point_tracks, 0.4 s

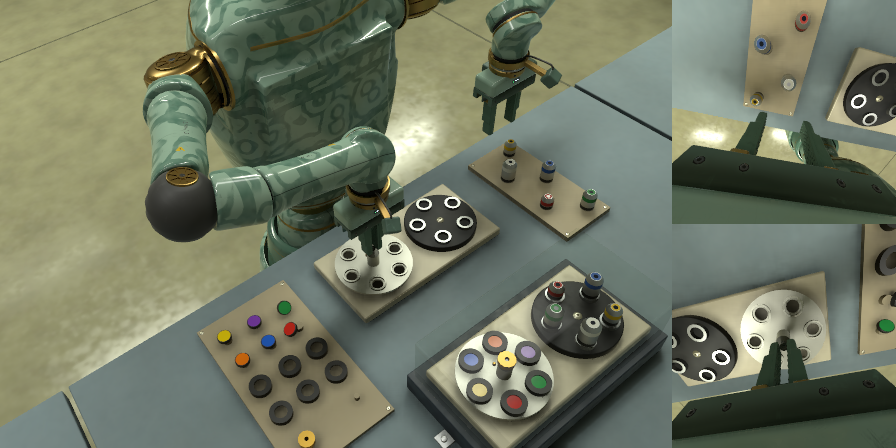R 62 35 1083, 8 67 74, -81 48 -34, 10. L 312 -197 1193, 8 66 74, -81 48 -34, 47. Camera 1764, -8 -67 -74
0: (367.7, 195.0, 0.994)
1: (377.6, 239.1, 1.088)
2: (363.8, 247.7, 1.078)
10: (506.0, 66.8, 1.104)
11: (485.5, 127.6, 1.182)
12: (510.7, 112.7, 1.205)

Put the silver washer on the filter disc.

0: (367.6, 196.7, 0.996)
1: (376.9, 241.0, 1.089)
2: (364.3, 248.8, 1.080)
10: (506.0, 66.8, 1.104)
11: (485.4, 127.7, 1.182)
12: (510.7, 112.7, 1.205)
